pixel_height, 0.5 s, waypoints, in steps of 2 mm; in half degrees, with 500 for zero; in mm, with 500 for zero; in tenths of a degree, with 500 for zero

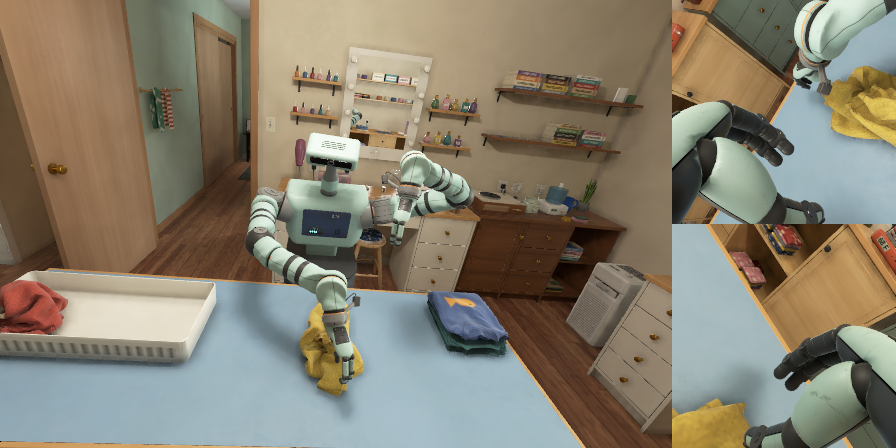R 86 634 542, 0 100 0, 33 0 -94, 44, tips 13 11 104, 18 67 105, 3 68 106. L 213 363 774, 5 98 20, 23 -21 95, 44, tips 13 -11 105, 18 -67 105, 3 -68 105. Base. Camera 1514, 5 41 91, 99 -11 0

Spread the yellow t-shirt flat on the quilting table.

R336381419500500500494t500506500i500497500m500497500 L395235576500500500499t500500500m500499500 B500500500
